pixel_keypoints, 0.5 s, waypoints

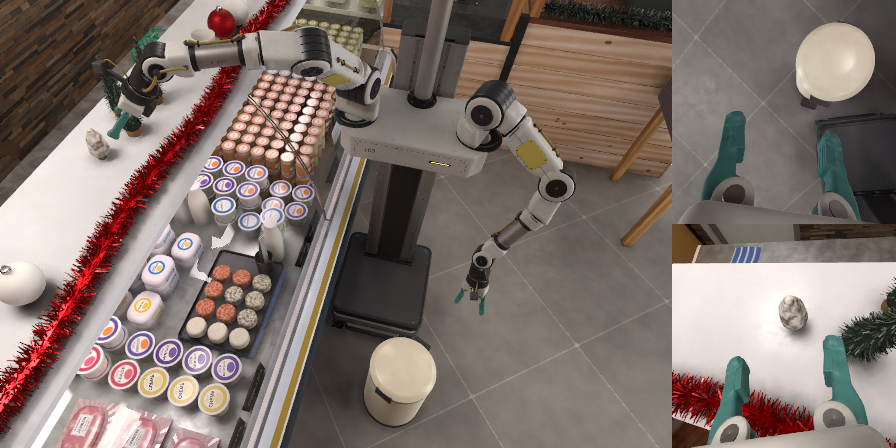R -499 -234 1021, -69 52 51, -12 -78 62, 72. L 443 269 1479, -9 87 48, -80 -35 49, 71. Camera 2007, 3 -61 -79

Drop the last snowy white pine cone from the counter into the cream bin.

R301303511270368515282329513 L641575500619610500645629500
